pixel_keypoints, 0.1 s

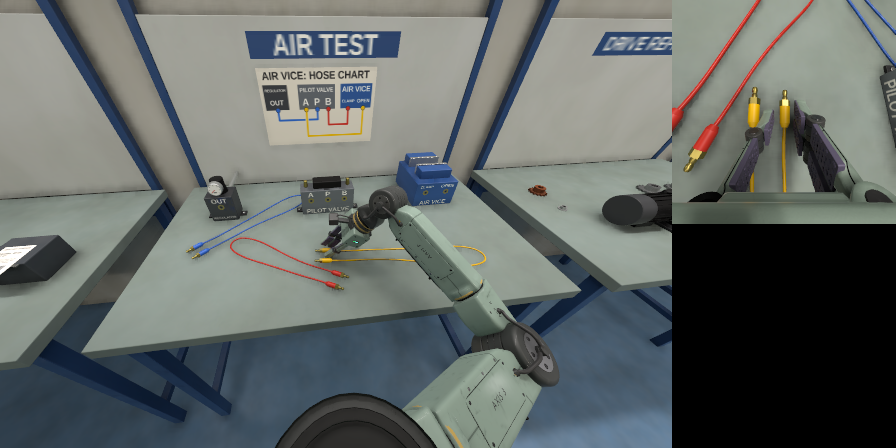R -18 72 674, -56 50 66, -4 -81 58, 25. Base. Head 11 40. Camera 513, 0 -77 -64

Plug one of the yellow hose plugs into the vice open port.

R517505500493539511493529490 B500500500 E501500
